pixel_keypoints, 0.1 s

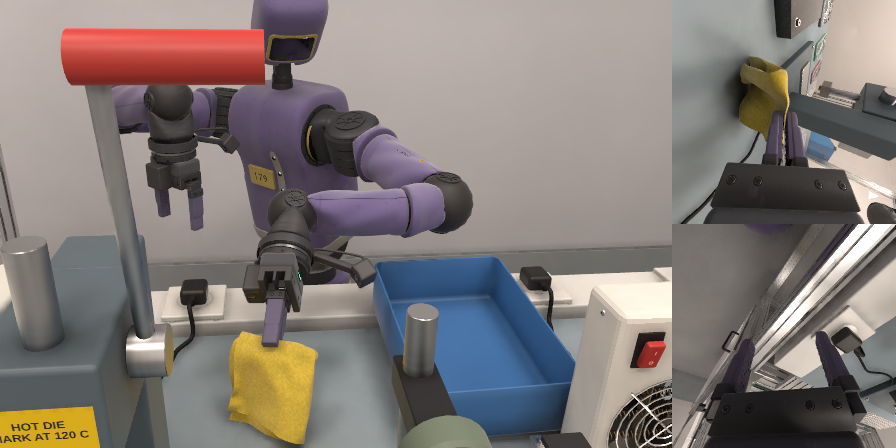R -238 -14 915, -2 91 40, 78 26 -57, 68. L -69 125 654, -8 78 -62, -10 -63 -77, 4. Camera 468, 2 -92 -40

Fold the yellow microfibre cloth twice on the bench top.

L454529534441650545444662539
